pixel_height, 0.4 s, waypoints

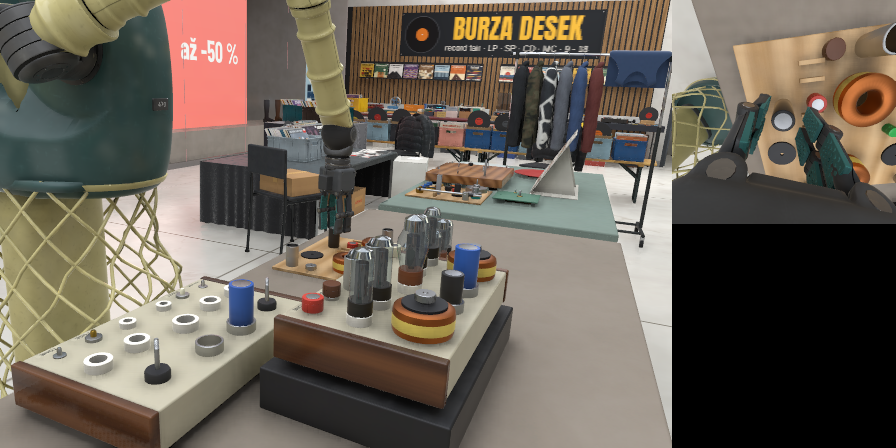R 11 339 1320, 0 100 -1, 67 0 -74, 45. Base. Camera 409, 1 25 97, 100 -4 0

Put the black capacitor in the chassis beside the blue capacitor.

R334230051501499499501 B500500500
